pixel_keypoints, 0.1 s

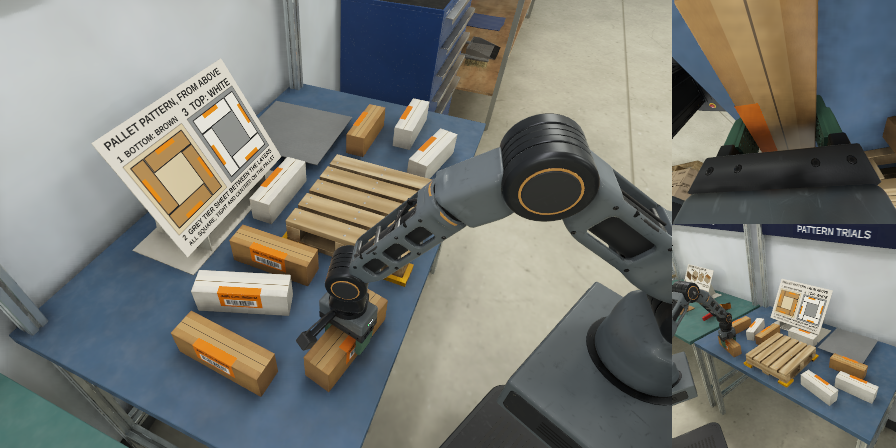R 22 216 841, 0 71 70, -81 -41 42, 61. Base. Camera 791, 0 -71 -70

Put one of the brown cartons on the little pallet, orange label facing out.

R511609500525676503497650496
